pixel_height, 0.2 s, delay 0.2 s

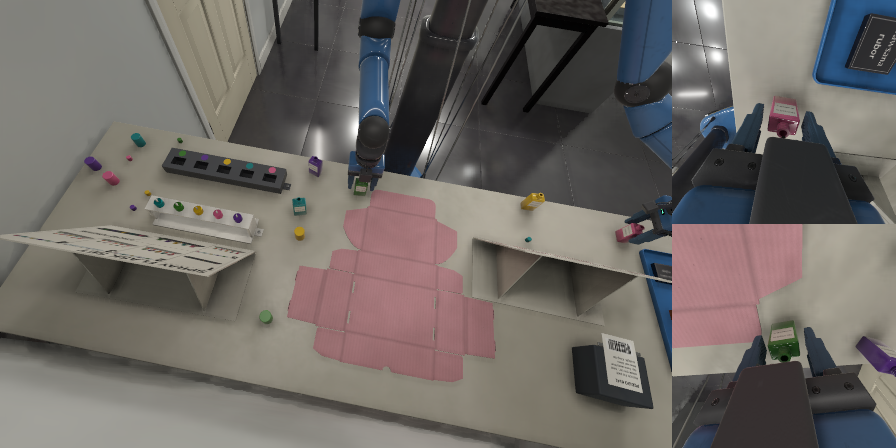R 122 778 518, 0 100 1, -100 0 8, 56. L 934 777 384, 0 100 0, -23 0 -97, 56. Base. Camera 827, 5 90 44, 100 -6 0

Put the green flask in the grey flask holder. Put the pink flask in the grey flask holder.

R360183050500500500472 L634230050500500500472 B500500500
